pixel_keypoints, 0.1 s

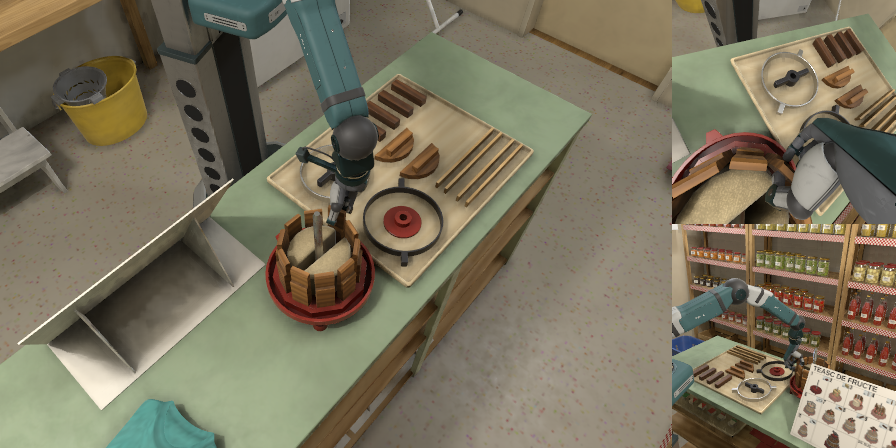R 0 -2 1054, -26 88 39, 32 -30 90, 9, tips 18 30 108, 18 63 106, 7 45 63. Base. Camera 992, 0 -56 -83

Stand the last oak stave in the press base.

R514422499496504505499499497t499505496i500495499m500500500 B500500500
